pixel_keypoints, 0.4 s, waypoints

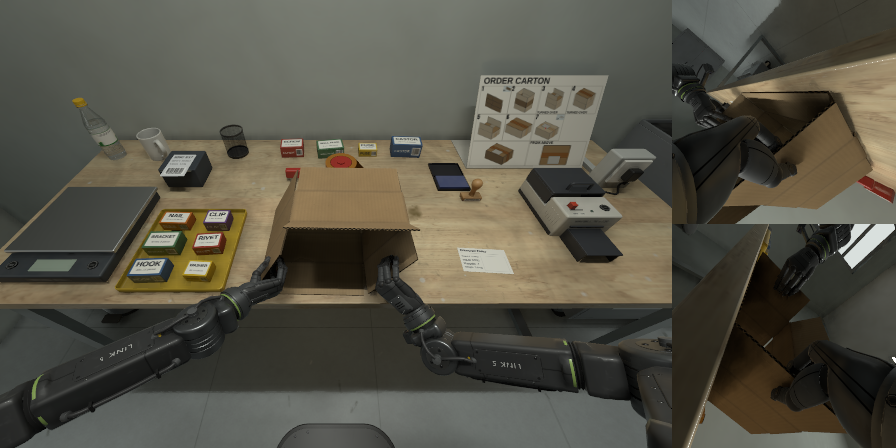R 117 91 606, 2 -75 66, -89 -32 -34, 0, tips 13 32 104, 19 42 106, 1 42 105, -11 43 102, -23 41 92. L -148 86 607, 2 -75 66, -88 -32 -35, 0, tips 13 -32 104, 18 -42 106, 3 -43 104, -11 -44 102, -23 -43 92. Base. Head 0 49. Camera 1477, 0 -66 -75

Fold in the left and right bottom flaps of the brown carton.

R567608445561538464553535465t504532483i496482491m503492495r501497499l501497499 L430609440436535461445538459t504470483i497517491m500506497r501503498l501501500 E500500
